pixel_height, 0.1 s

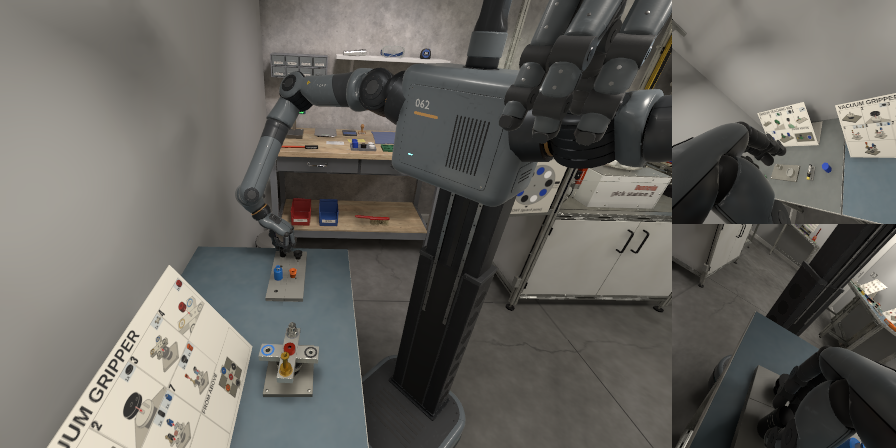R -157 646 917, 0 100 0, 97 0 -22, 18, tips 17 27 124, 25 63 125, 6 61 125, -13 40 67. L 178 41 263, 0 100 0, 74 0 67, 96, tips 17 13 122, 29 -106 123, 6 -107 125, -18 -107 121. Base. Camera 700, 2 51 86, 100 -4 0

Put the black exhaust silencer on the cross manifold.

R282245056500500500483t501513497i500495499m500498498r500500497 L560105659 B500500500
